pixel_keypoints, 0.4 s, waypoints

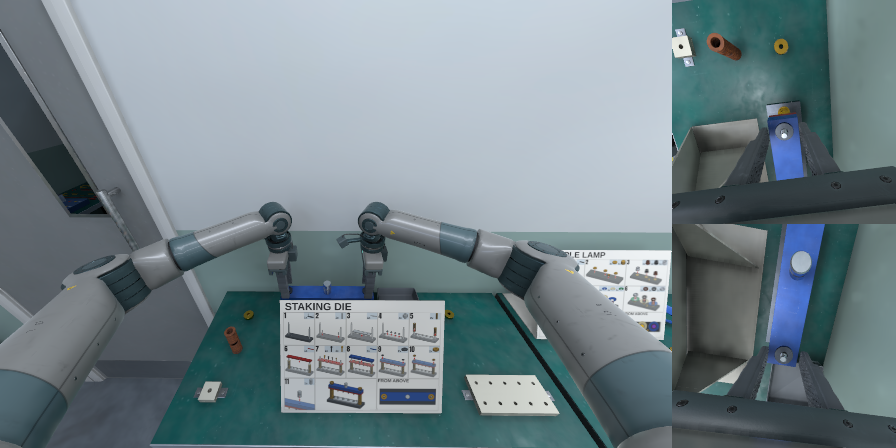R 99 202 741, 0 84 55, -1 -55 84, 49. L -157 202 742, 0 84 55, -1 -55 84, 48. Base. Camera 1553, 0 -84 -55

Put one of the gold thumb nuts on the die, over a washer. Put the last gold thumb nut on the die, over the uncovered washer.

R545535467543591475538570465 L436534467443569465442590475 B500500500
